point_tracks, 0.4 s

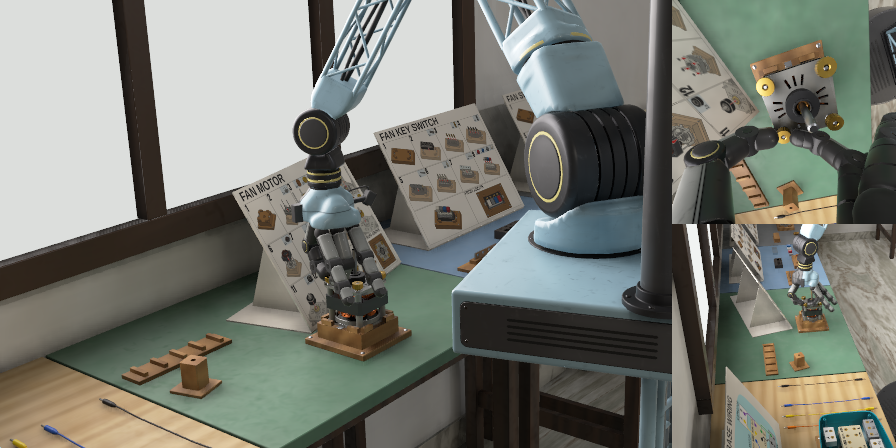R -10 101 1782, 5 96 29, 48 23 -85, 12, tips 0 -19 158, 30 123 158, 0 17 162, -30 120 161. Base. Camera 1524, -6 -96 -29
0: (325.6, 214.9, 1.747)
1: (325.0, 276.5, 1.795)
2: (333.6, 281.4, 1.768)
3: (0.000, -0.019, 0.158)
4: (0.030, 0.123, 0.158)
5: (0.000, 0.017, 0.162)
6: (-0.030, 0.120, 0.161)
base: (0.000, 0.000, 0.000)

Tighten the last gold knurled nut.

0: (326.1, 217.7, 1.748)
1: (328.2, 279.8, 1.791)
2: (331.3, 283.4, 1.773)
3: (0.000, -0.009, 0.152)
4: (0.030, 0.114, 0.166)
5: (0.000, -0.003, 0.150)
6: (-0.030, 0.114, 0.165)
